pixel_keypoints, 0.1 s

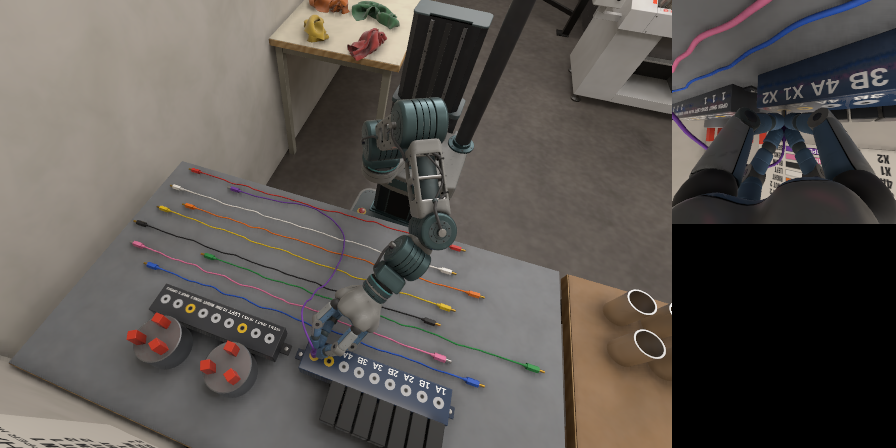R -29 260 701, -66 73 17, 14 34 -93, 8, tips 0 -12 157, 13 0 158, 0 14 159, -14 0 158. Base. Camera 806, 2 -56 -83

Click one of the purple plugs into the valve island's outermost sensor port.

R523623502485675498486686508t500500500i500500500m500471481r529500481 B500500500
